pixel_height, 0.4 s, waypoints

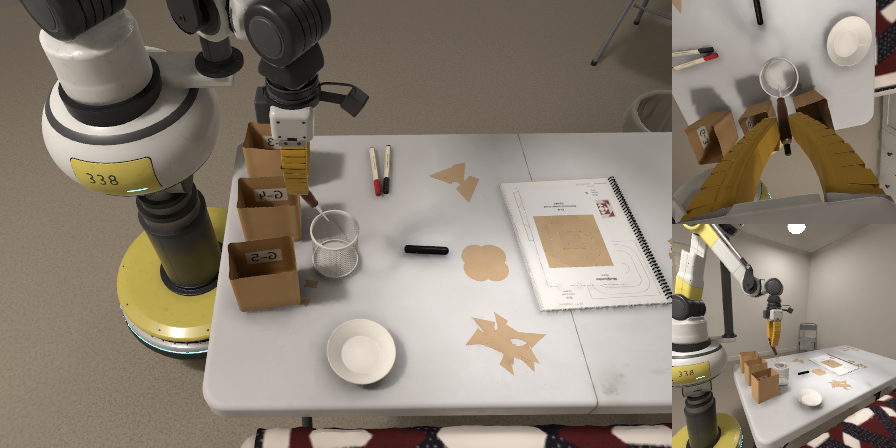R -58 587 514, -2 100 0, -2 0 -100, 13. Camera 806, 0 80 59, 100 1 0

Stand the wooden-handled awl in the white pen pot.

R311204162500500500496
